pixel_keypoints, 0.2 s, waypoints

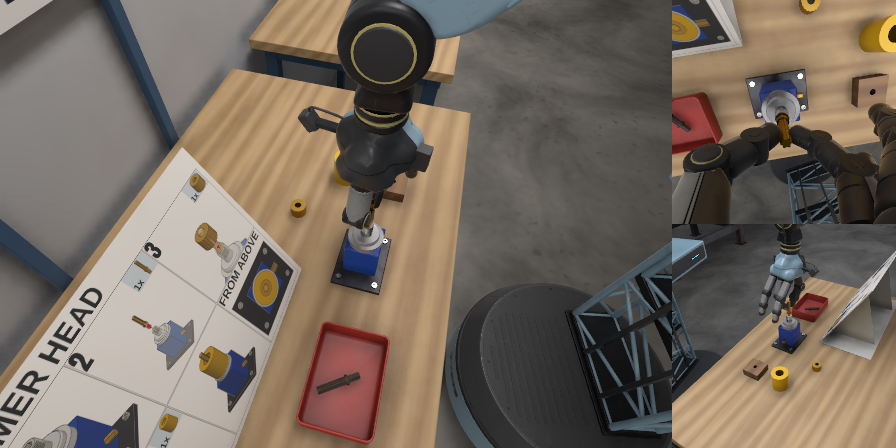R 52 -28 563, 1 52 86, 46 -76 46, 6, tips 0 -15 175, 30 96 176, 0 14 177, -30 95 176. Camera 618, 2 -57 -82

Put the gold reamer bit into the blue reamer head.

R538399520530485519535471514t500512495i500500500m500480491
